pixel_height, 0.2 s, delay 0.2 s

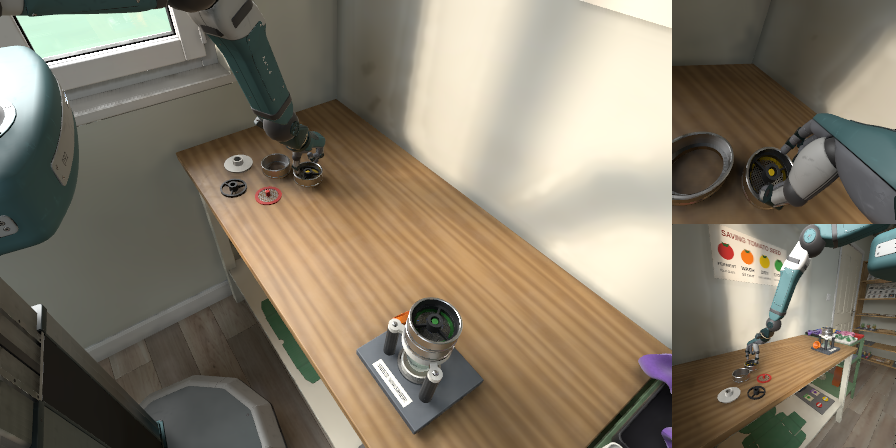R -74 661 858, -15 98 15, 72 0 70, 35, tips 15 11 125, 15 79 126, 6 43 74. Camera 718, 0 72 69, 100 0 0

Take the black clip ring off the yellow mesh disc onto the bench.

R307164053504507504483t500512500i500491500m500500500
